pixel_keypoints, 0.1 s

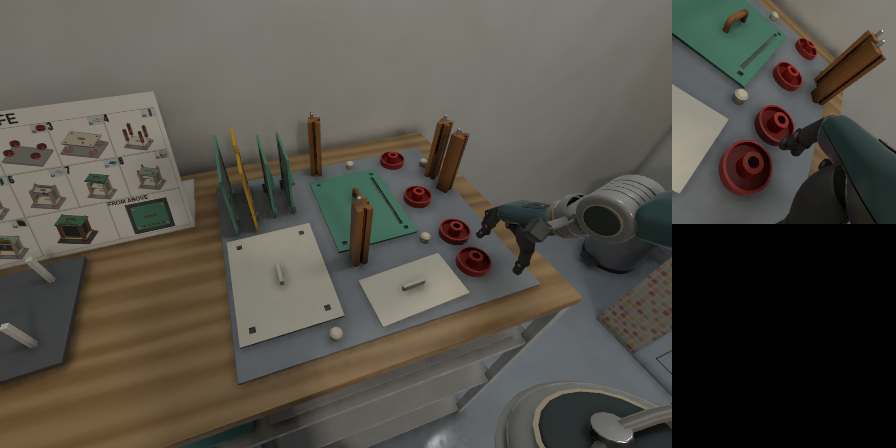R 318 47 617, 0 69 72, -32 -68 66, 83, tips 15 -3 124, 24 95 127, 6 96 125, -10 40 66, -21 39 60. Base. Head -28 46. Camera 553, 0 -69 -72

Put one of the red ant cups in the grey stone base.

R688467501682567498644506504t500500500i501504498m500500500r500501500l501500500 B500500500
